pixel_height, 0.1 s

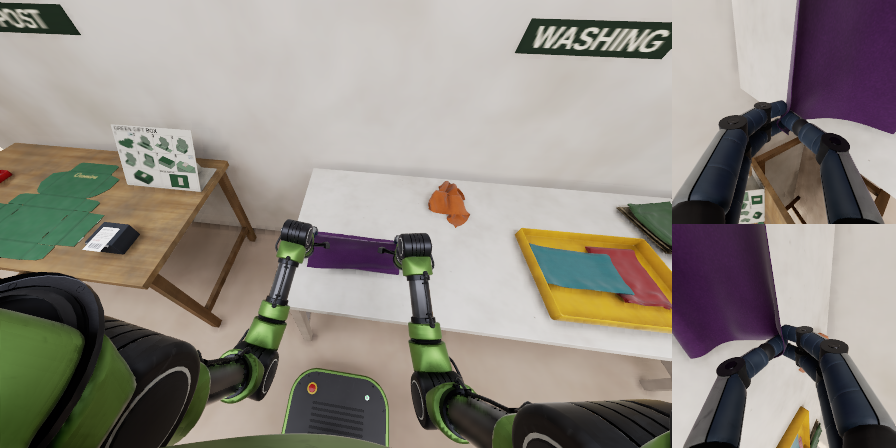R 235 731 473, 13 61 78, 10 -79 60, 0, tips 0 -5 146, 12 4 147, -12 2 147. L -90 730 516, 12 61 78, -10 79 -60, 0, tips 0 5 146, 12 -5 147, -12 -5 148. Base. Head 8 52. Camera 861, 0 79 61, 100 0 0

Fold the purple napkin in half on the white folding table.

R397242116497500501500t500515492i500488494m500487494 L313233117497500500501t500484492i500512495m500514493 B500500500
